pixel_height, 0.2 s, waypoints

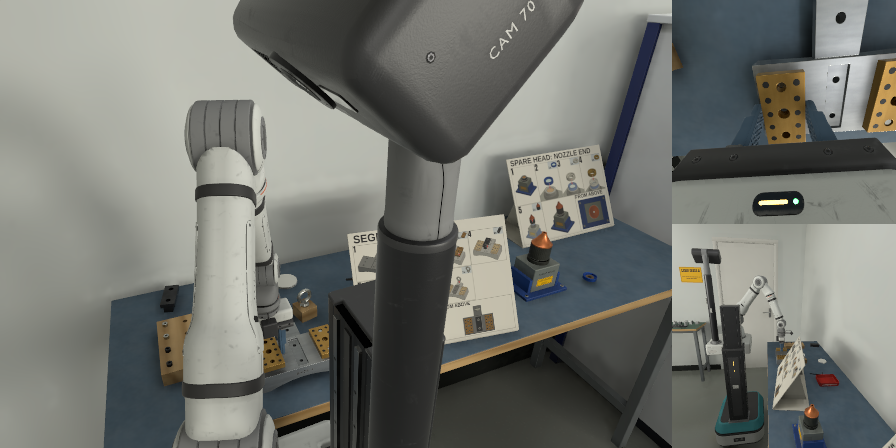R -154 737 767, 0 100 1, 93 0 37, 50. Base. Camera 806, 0 47 88, 100 0 0

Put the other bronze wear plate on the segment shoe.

R268351066500500500490 B500500500
